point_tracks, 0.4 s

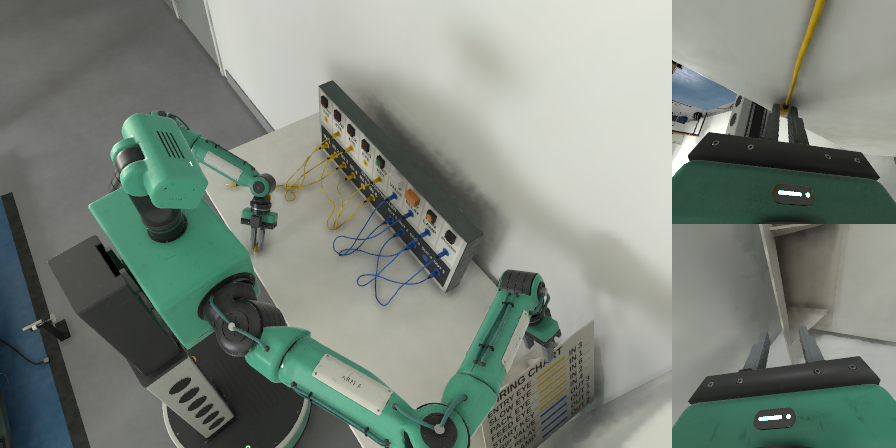R 468 289 1060, 41 75 52, -47 -31 82, 44. L -266 73 1539, -14 95 28, 98 18 -12, 13. Base. Camera 2127, 0 -57 -82
0: (528.2, 314.6, 0.997)
1: (549.8, 355.8, 1.033)
2: (526.7, 341.0, 1.086)
10: (259.2, 210.4, 1.506)
11: (260.3, 245.6, 1.537)
12: (251.0, 243.8, 1.541)
base: (0.000, 0.000, 0.000)

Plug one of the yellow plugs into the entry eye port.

0: (528.2, 314.7, 0.997)
1: (549.8, 355.9, 1.033)
2: (526.7, 341.0, 1.086)
10: (257.1, 202.7, 1.480)
11: (257.1, 238.3, 1.512)
12: (251.2, 237.3, 1.514)
